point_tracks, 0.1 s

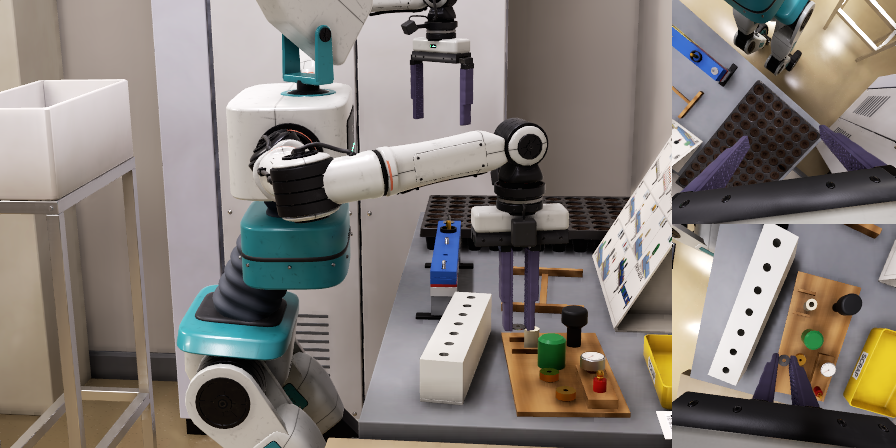R 261 138 1498, 4 97 25, 100 -4 0, 19. L 227 -233 2259, 3 97 25, -65 -17 74, 128. Base. Camera 615, -3 -97 -25
0: (518.2, 238.8, 1.468)
1: (503.7, 320.0, 1.498)
2: (531.2, 319.0, 1.498)
10: (440.1, 59.2, 2.229)
11: (415.9, 112.0, 2.313)
12: (465.9, 118.6, 2.204)
base: (0.000, 0.000, 0.000)

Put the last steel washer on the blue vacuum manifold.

0: (500.0, 223.4, 1.521)
1: (491.6, 301.7, 1.552)
2: (505.5, 301.5, 1.552)
